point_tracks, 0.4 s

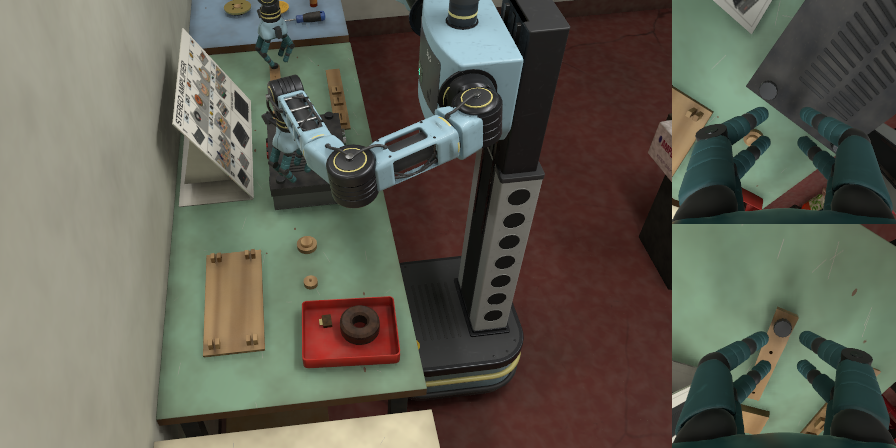R -184 -511 2061, 4 69 73, 87 -38 31, 31, tips 18 -23 131, 19 24 131, -19 23 131, -19 -23 131. L -99 -131 1604, 4 69 73, 70 -54 47, 32, tips 19 24 131, 19 -24 131, -19 -23 131, -19 24 131. Base. Camera 2030, -4 -68 -73
0: (270.7, 21.1, 1.974)
1: (267.5, 59.0, 2.053)
2: (282.5, 54.0, 2.069)
3: (0.018, -0.023, 0.131)
4: (0.019, 0.024, 0.131)
5: (-0.019, 0.023, 0.131)
6: (-0.019, -0.023, 0.131)
10: (289.3, 128.6, 1.517)
11: (301.6, 162.9, 1.617)
12: (285.8, 173.6, 1.592)
13: (0.019, 0.024, 0.131)
14: (0.019, -0.024, 0.131)
15: (-0.019, -0.023, 0.131)
16: (-0.019, 0.024, 0.131)
base: (0.000, 0.000, 0.000)

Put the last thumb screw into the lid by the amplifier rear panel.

0: (270.5, 21.3, 1.974)
1: (267.3, 59.2, 2.053)
2: (282.4, 54.1, 2.069)
10: (281.4, 126.5, 1.530)
11: (285.5, 158.8, 1.635)
12: (286.9, 173.0, 1.599)
